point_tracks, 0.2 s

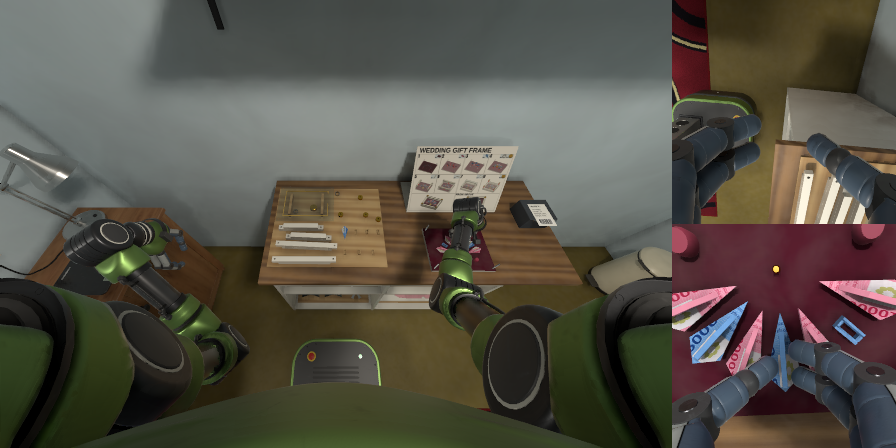R 519 63 954, 1 53 85, -100 3 -1, 8, tips 0 -13 145, 12 12 146, -12 13 147. L -470 94 673, 0 52 85, -1 -85 52, 34, tips 0 26 145, 12 -25 146, -12 -25 146. Base. Head 0 57. Camera 1685, 0 -53 -85
0: (471.3, 222.8, 0.852)
1: (460.2, 237.6, 0.954)
2: (453.6, 237.8, 0.954)
3: (0.000, -0.013, 0.145)
4: (0.012, 0.012, 0.146)
5: (-0.012, 0.013, 0.147)
10: (150.9, 235.2, 0.571)
11: (181.9, 246.1, 0.688)
12: (175.5, 262.7, 0.659)
13: (0.000, 0.026, 0.145)
14: (0.012, -0.025, 0.146)
15: (-0.012, -0.025, 0.146)
base: (0.000, 0.000, 0.000)
head: (-0.002, 1.001)

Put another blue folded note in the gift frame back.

0: (471.3, 222.8, 0.852)
1: (460.4, 237.6, 0.955)
2: (453.4, 237.8, 0.954)
4: (0.012, 0.014, 0.147)
10: (151.0, 235.1, 0.571)
11: (182.0, 246.0, 0.688)
12: (175.5, 262.7, 0.659)
